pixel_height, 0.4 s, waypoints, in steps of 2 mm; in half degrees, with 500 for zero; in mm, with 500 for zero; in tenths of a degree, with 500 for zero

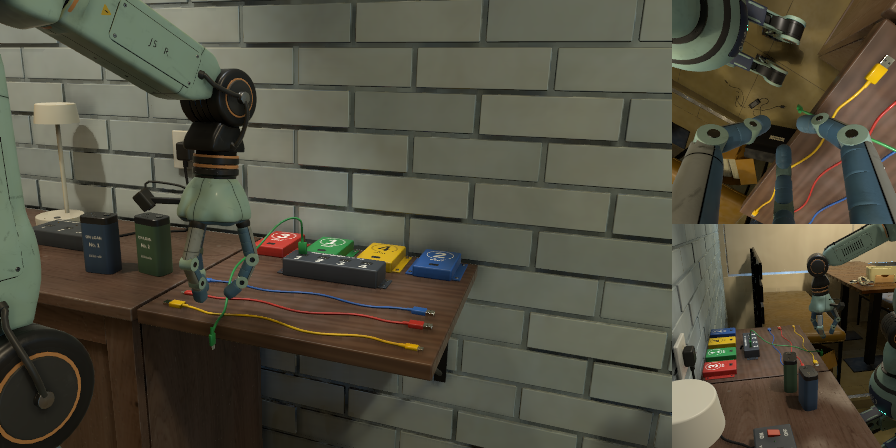R -164 288 733, -5 99 -13, 35 14 92, 33, tips 0 -25 147, 21 12 146, -21 12 146. Base. Camera 1159, 0 26 97, 100 -1 0

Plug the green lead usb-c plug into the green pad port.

R210290432504501498490t500506499i496498500m504498500
